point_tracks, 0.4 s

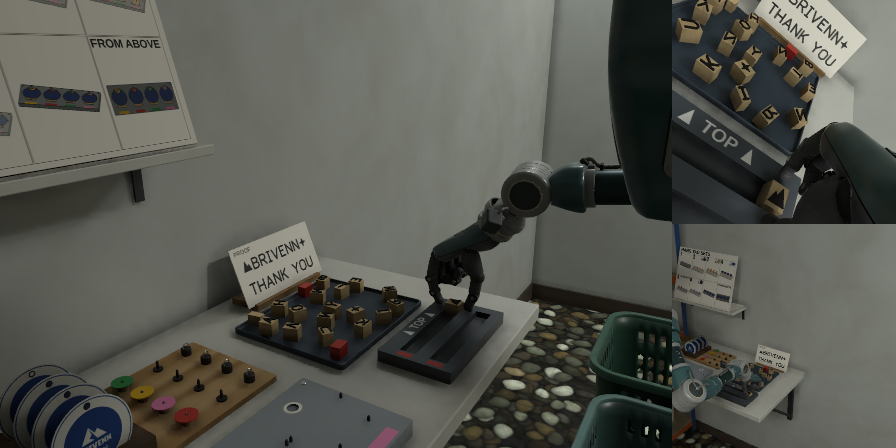R 193 124 889, 3 96 29, -81 -14 56, 21, tips 15 23 125, 15 73 125, 6 44 72, -10 41 62, -21 38 57. Base. Camera 412, -3 -96 -29
0: (455.3, 228.9, 0.855)
1: (464.9, 301.5, 0.878)
2: (441.6, 296.1, 0.901)
3: (0.015, 0.023, 0.125)
4: (0.015, 0.073, 0.125)
5: (0.006, 0.044, 0.072)
6: (-0.010, 0.041, 0.062)
7: (-0.021, 0.038, 0.057)
base: (0.000, 0.000, 0.000)

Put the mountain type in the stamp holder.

0: (454.8, 223.1, 0.852)
1: (459.6, 295.0, 0.880)
2: (445.9, 291.9, 0.893)
3: (0.016, 0.034, 0.122)
4: (0.016, 0.063, 0.124)
5: (0.006, 0.044, 0.071)
6: (-0.010, 0.040, 0.061)
7: (-0.020, 0.039, 0.056)
